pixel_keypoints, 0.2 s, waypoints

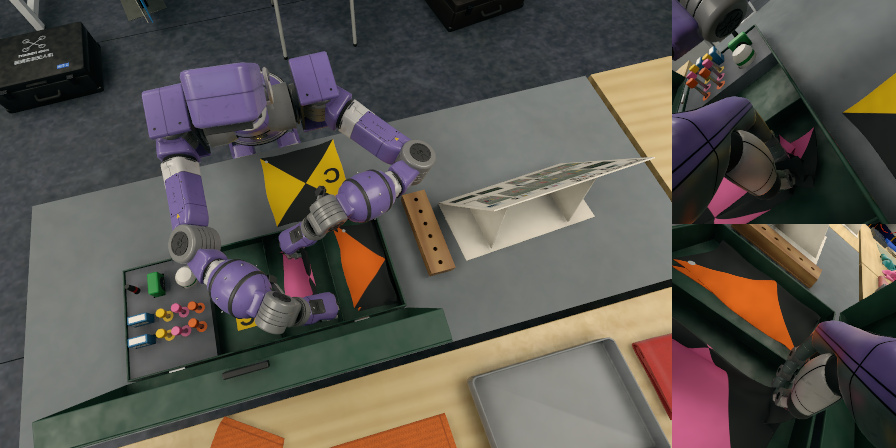R -42 224 963, -6 40 92, 96 -23 16, 0, tips 16 44 122, 22 56 125, 4 54 123, -13 52 122. L -105 63 1031, 8 36 93, 96 -28 2, 0, tips 13 -38 124, 17 -52 126, 4 -49 125, -12 -47 121. Base. Camera 1022, -2 -38 -93

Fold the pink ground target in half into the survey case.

R488610512483626510492622511t501515493i498489496m500498499r500500500 L457510512469529510463532510t504480492i502515494m501506497r500499500 B500500500
